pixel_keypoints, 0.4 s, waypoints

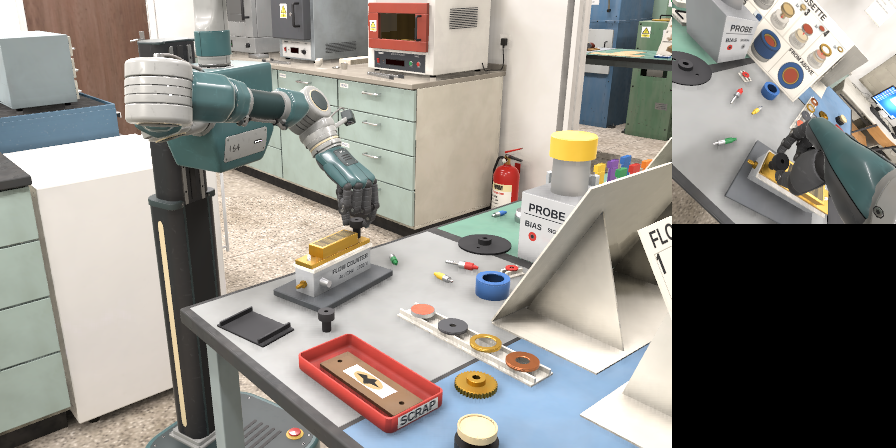R 39 -8 1225, 2 94 34, 76 20 -61, 10, tips 8 30 124, 20 64 125, 7 45 69, -10 42 61, -22 41 55. Base. Camera 524, -2 -94 -34

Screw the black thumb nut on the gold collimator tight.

R519399500512489501527494499t507496500i495503500m500500499r500500499l501500499 B500500500
